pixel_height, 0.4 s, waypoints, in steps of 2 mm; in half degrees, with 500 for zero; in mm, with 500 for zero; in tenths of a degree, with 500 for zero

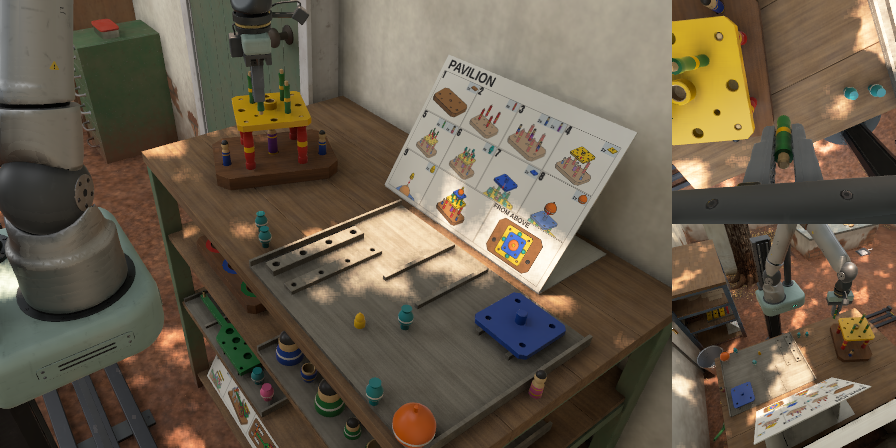R -147 442 1034, 0 100 0, 22 0 -98, 13. Base. Camera 1533, 0 59 81, 100 0 0

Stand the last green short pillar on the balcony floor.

R254079543500497500496 B500500500
